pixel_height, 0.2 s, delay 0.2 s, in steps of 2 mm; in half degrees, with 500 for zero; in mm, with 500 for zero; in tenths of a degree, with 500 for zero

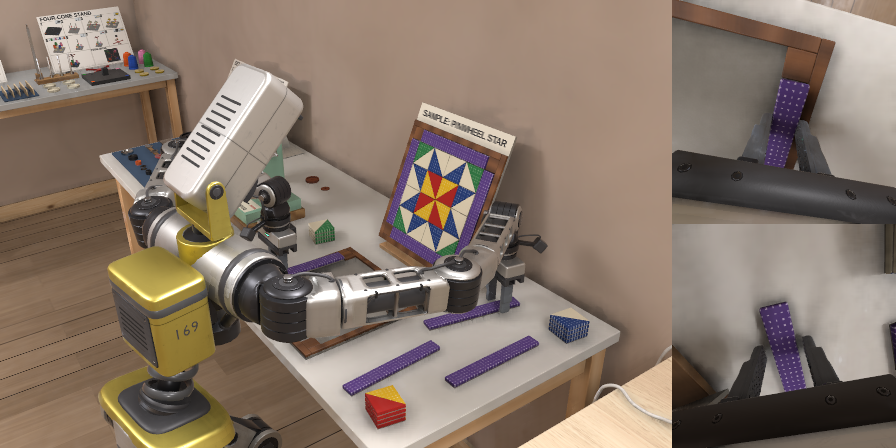R 322 858 1257, 0 100 -1, 35 0 -94, 44. L -173 844 1392, -3 100 -1, -53 0 85, 29. Base. Camera 1658, -2 46 89, 100 4 0

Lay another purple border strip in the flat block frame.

R497301398501500500481 L279272404501499498494 B500500500
